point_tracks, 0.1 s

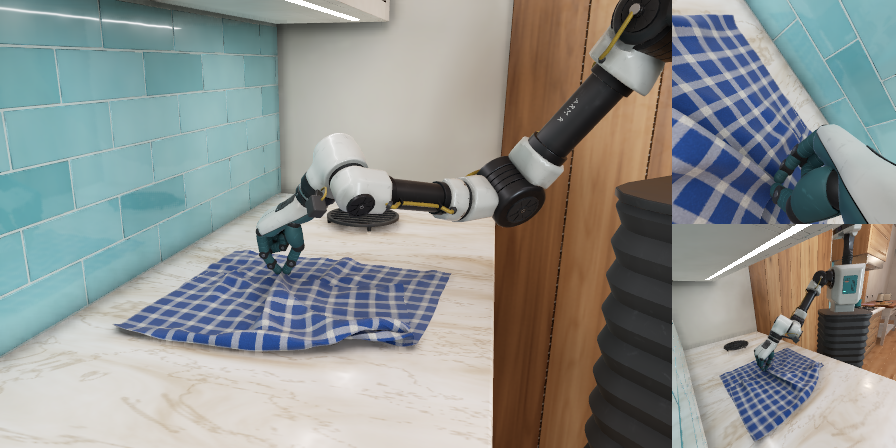R -92 75 971, 4 87 50, -98 -5 16, 0, tips 17 40 123, 18 55 124, 7 45 63, -11 43 56, -22 42 51. Camera 376, 0 -96 -27
0: (275.8, 205.1, 0.911)
1: (287.5, 266.5, 0.969)
2: (276.3, 265.8, 0.972)
3: (0.017, 0.040, 0.123)
4: (0.018, 0.055, 0.124)
5: (0.007, 0.045, 0.063)
6: (-0.011, 0.043, 0.056)
7: (-0.022, 0.042, 0.051)

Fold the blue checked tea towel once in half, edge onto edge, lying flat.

0: (280.5, 202.5, 0.932)
1: (292.4, 263.0, 0.989)
2: (281.6, 262.1, 0.993)
3: (0.017, 0.054, 0.117)
4: (0.019, 0.042, 0.118)
5: (0.007, 0.044, 0.063)
6: (-0.011, 0.043, 0.055)
7: (-0.022, 0.041, 0.051)
